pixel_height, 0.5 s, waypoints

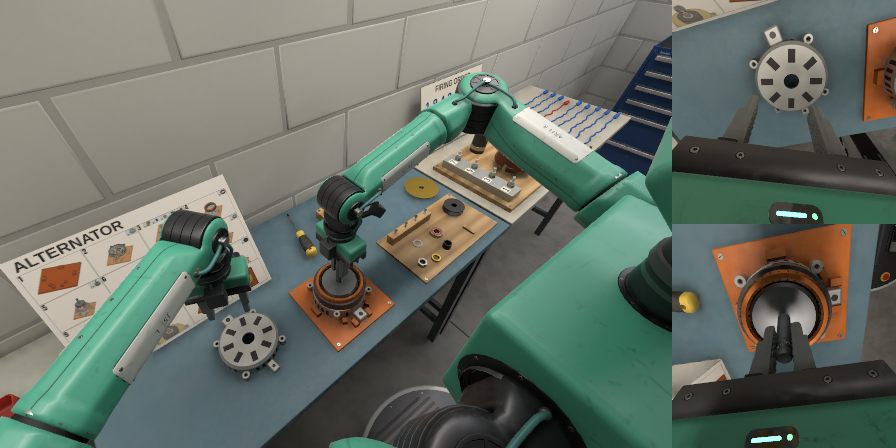R 14 584 435, 0 100 0, 65 0 -76, 17. L -205 552 312, 0 100 -1, 96 0 28, 56. Base. Camera 700, 1 71 70, 100 -1 0

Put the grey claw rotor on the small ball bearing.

R339267116501502500515 L228308149 B500500500
